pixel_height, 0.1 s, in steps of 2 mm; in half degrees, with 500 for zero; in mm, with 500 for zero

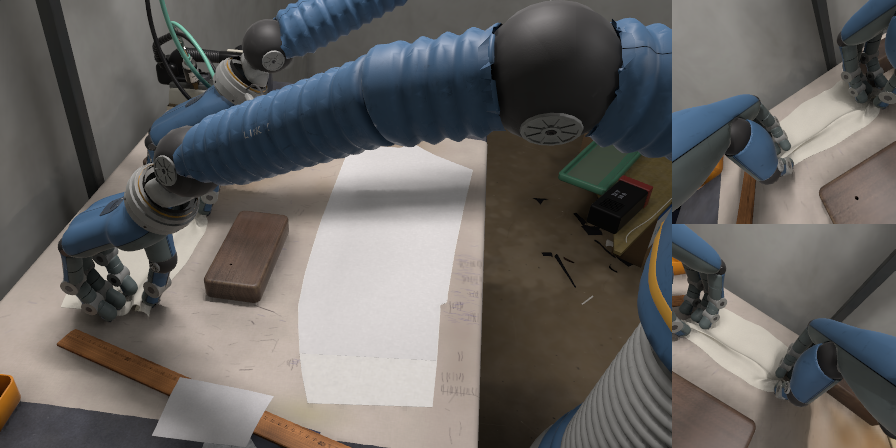R -257 670 971, -3 100 -7, -99 -2 11, 15, tips 27 53 198, 37 88 200, 7 100 199, -22 87 194. L -297 672 740, 0 100 6, 96 2 -28, 18, tips 27 -54 196, 37 -96 198, 7 -100 198, -22 -95 193. Camera 1497, 0 60 80, 100 0 0

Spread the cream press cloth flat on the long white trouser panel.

R191203410500500500493t500505500i500493500m500501500r500495500 L137292411500500499499t500499500i500501501m500501500r500500500
